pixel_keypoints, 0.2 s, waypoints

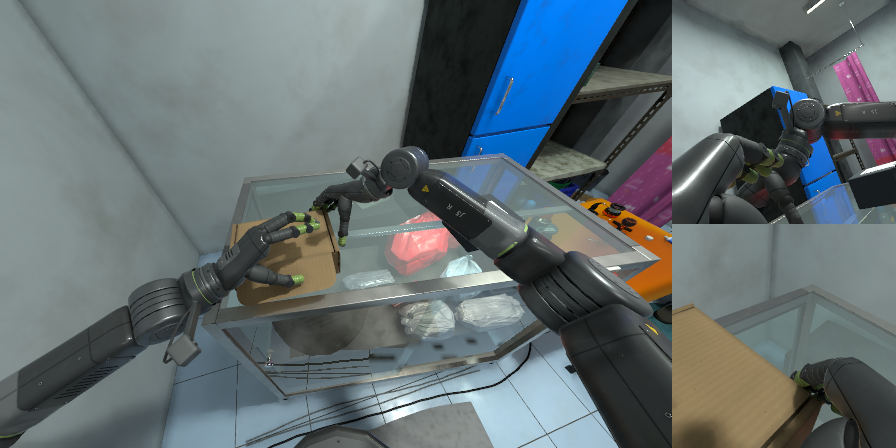R -22 7 528, -37 85 38, -61 -53 59, 96, tips 15 -13 123, 21 106 124, 4 106 126, -13 107 122, -27 101 104. L -58 55 403, 81 10 58, -29 93 24, 93, tips 18 1 124, 21 -106 124, 4 -106 125, -13 -107 122, -28 -103 103. Base. Head 8 32. Camera 426, -3 -72 -69

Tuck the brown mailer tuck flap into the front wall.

R509433500505524500476484500t500500500i499499500m500500500r500500500l499503498 L399540517459584518476499514t491505499i500500500m500500500r500501500l500499499 B500500500
